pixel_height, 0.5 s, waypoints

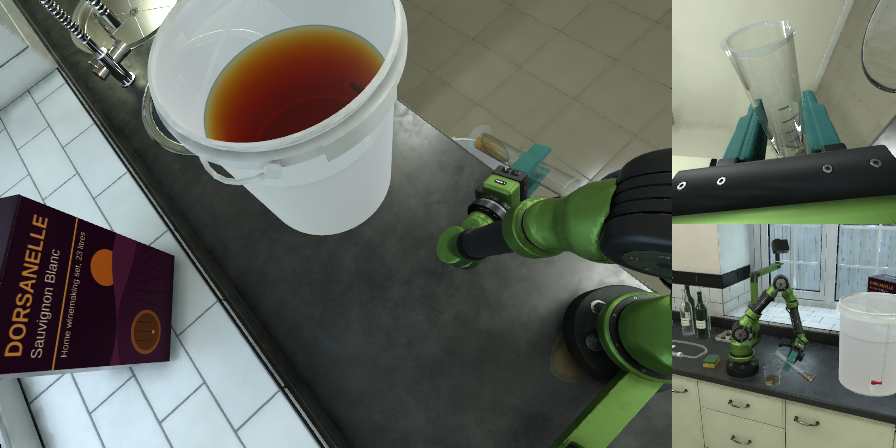R 260 565 297, 70 11 71, 22 91 -36, 38. Camera 702, -16 93 34, 99 17 0

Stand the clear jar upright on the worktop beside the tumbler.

R513172166464497477490
